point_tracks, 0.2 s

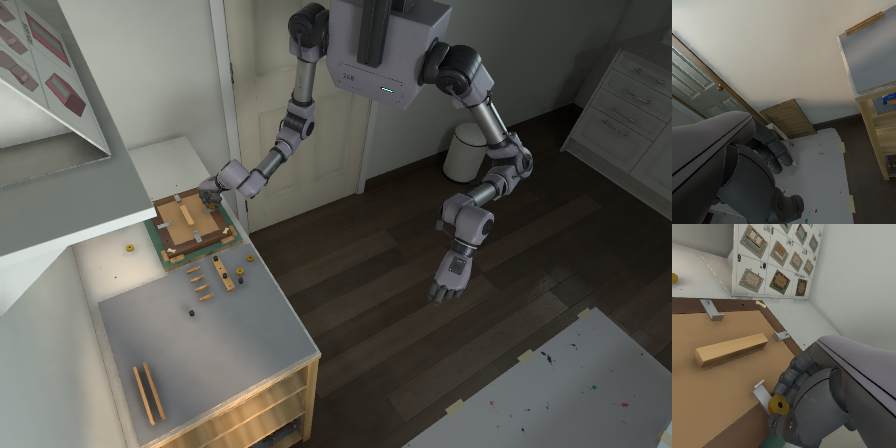R -439 -68 1485, -11 67 74, -84 -45 29, 18, tips 14 29 124, 22 63 125, 5 61 125, -12 42 56, -28 40 51. L 273 185 1138, -9 68 73, 47 -62 63, 34, tips 15 -23 124, 23 -71 125, 5 -71 125, -11 -40 66, -27 -38 60. Base. Camera 1142, 8 -67 -73
0: (207.1, 178.6, 1.396)
1: (215.2, 206.2, 1.479)
2: (207.1, 201.5, 1.490)
3: (0.014, 0.029, 0.124)
4: (0.022, 0.063, 0.125)
5: (0.005, 0.061, 0.125)
6: (-0.012, 0.042, 0.056)
7: (-0.028, 0.040, 0.051)
10: (448.2, 264.5, 1.050)
11: (438.7, 284.2, 1.155)
12: (432.5, 298.4, 1.121)
13: (0.015, -0.023, 0.124)
14: (0.023, -0.071, 0.125)
15: (0.005, -0.071, 0.125)
16: (-0.011, -0.040, 0.066)
17: (-0.027, -0.038, 0.060)
base: (0.000, 0.000, 0.000)

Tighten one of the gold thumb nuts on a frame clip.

0: (207.2, 178.1, 1.396)
1: (216.5, 204.4, 1.484)
2: (205.8, 202.6, 1.485)
3: (0.014, 0.028, 0.124)
5: (0.005, 0.062, 0.125)
6: (-0.012, 0.043, 0.056)
7: (-0.028, 0.039, 0.051)
10: (448.2, 264.3, 1.051)
11: (438.7, 283.8, 1.156)
12: (432.4, 298.2, 1.122)
15: (0.005, -0.071, 0.124)
17: (-0.027, -0.038, 0.059)
